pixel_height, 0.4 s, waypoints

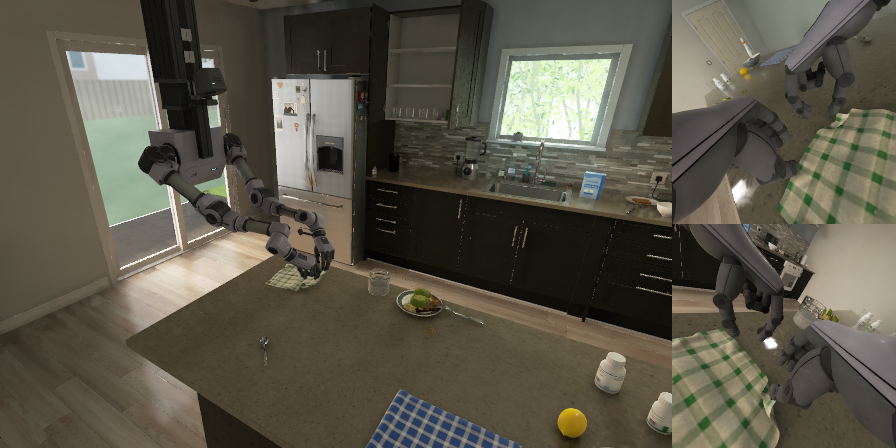R -112 798 1380, 13 98 15, 99 -14 1, 28, tips 15 26 124, 22 69 125, 5 68 125, -11 40 66, -27 38 59. L -68 796 1459, -6 98 -20, -51 14 85, 28, tips 15 -25 124, 22 -68 125, 5 -69 125, -11 -40 66, -27 -38 59. Base. Camera 852, 0 37 93, 100 0 0

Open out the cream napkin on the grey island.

R309275054500500500499t500500500i500500500m500501500r500500500l500500500 L320266056500500500499t500500500i500500500m500500500r500500500l500500500 B509473530
